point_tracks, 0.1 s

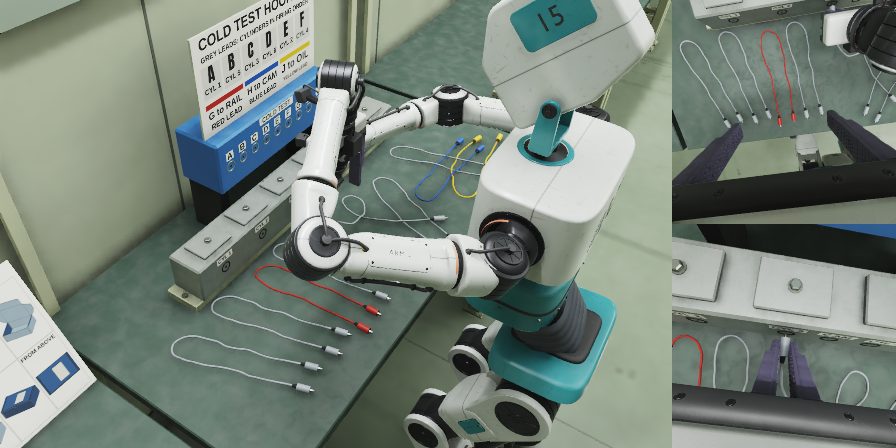R -78 -45 1557, -36 50 79, 56 -56 61, 14. L 0 -53 1220, -2 73 68, 56 -56 61, 128. Base. Camera 1103, 1 -73 -68
0: (320.1, 178.2, 1.463)
1: (299.6, 208.5, 1.547)
2: (307.6, 201.2, 1.568)
10: (335.8, 145.9, 1.138)
11: (355.2, 176.7, 1.265)
12: (312.9, 216.9, 1.174)
base: (0.000, 0.000, 0.000)

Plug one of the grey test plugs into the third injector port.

0: (318.4, 177.5, 1.465)
1: (299.6, 206.3, 1.553)
2: (304.3, 202.0, 1.565)
10: (335.6, 146.0, 1.138)
11: (355.0, 176.7, 1.265)
12: (312.7, 217.0, 1.175)
